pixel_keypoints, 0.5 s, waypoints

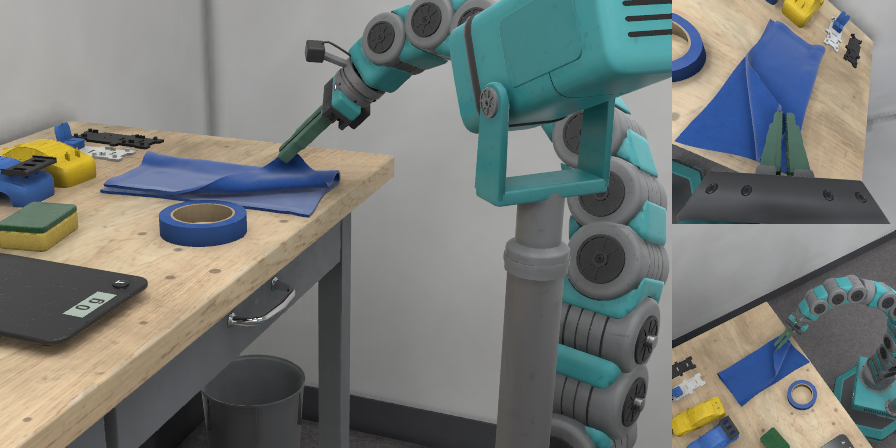R -70 -107 1402, -67 58 47, 3 -61 79, 5. Camera 1325, 0 -94 -33

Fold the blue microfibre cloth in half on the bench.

R511313477454399480455379482
